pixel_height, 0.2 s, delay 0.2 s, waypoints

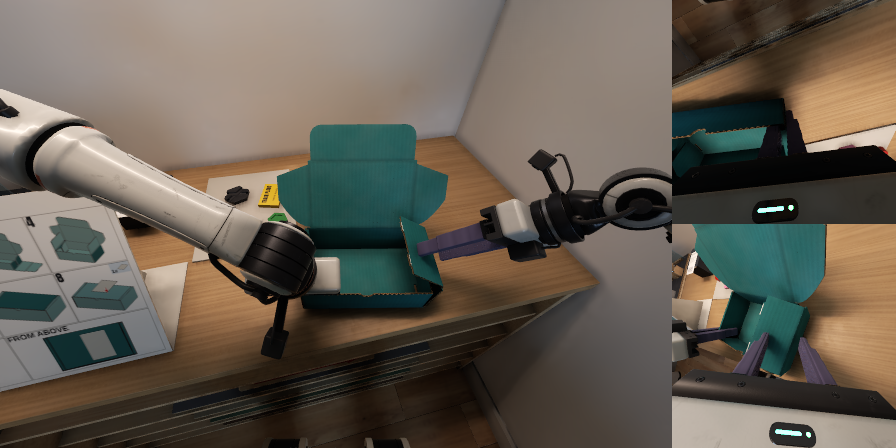R 186 396 281, -59 76 26, 80 55 22, 56. L -60 463 237, -1 94 34, -100 0 -2, 9. Base. Head 0 49. Camera 495, 0 75 66, 100 0 0

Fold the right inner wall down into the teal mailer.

R426258090500499500499 L304288032499499500491 B500500500
